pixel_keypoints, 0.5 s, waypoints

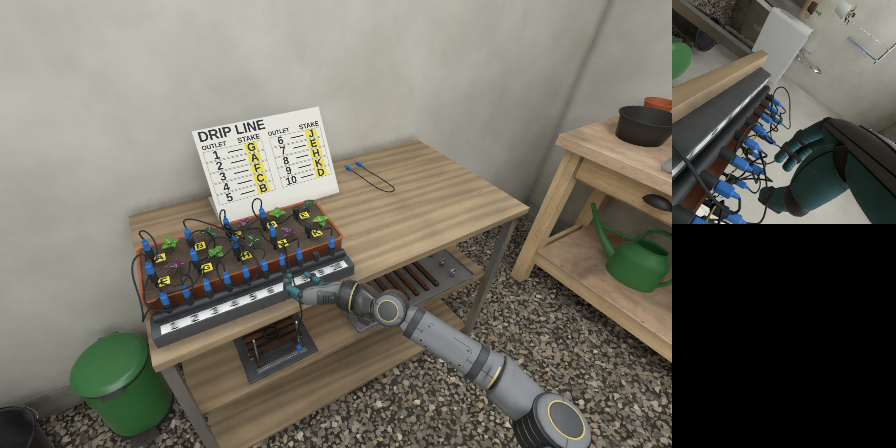R -81 119 786, -51 -40 76, -86 21 -47, 29, tips 12 19 104, 18 60 105, 3 60 105. Base. Camera 1544, 0 -78 -63

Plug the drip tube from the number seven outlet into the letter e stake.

R497720605485670606465685611t500498500i500500500m500500500 B500500500
